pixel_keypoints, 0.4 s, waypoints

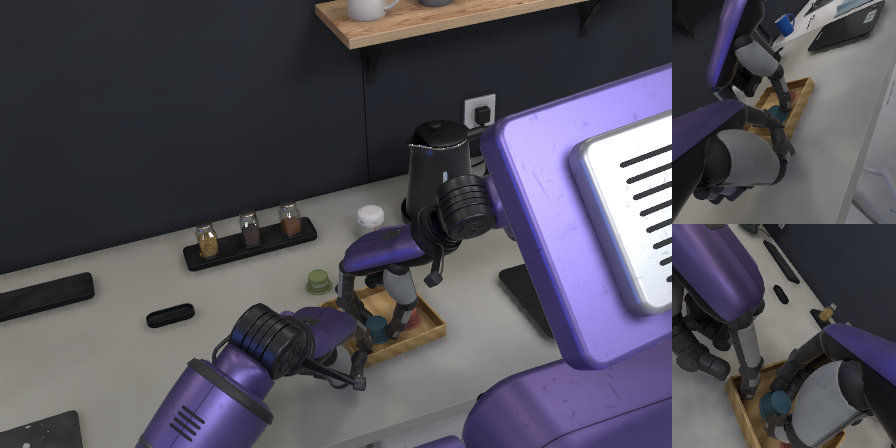R 77 189 1530, 3 81 58, -88 -26 40, 34, tips 26 48 217, 42 109 220, 11 108 219, -17 75 98, -39 74 89. L 2 301 1422, 10 76 64, -30 63 -71, 0, tips 57 -137 165, 50 -192 213, 9 -70 112, -18 -66 102, -39 -66 96. Camera 1069, -7 -82 -57

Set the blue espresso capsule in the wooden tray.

R539574501552654500524639502t500496500i500504500m500504500r500500500l501499500 L494686505498762502501750502t500500500i499507503m500500500r500500500l500500500
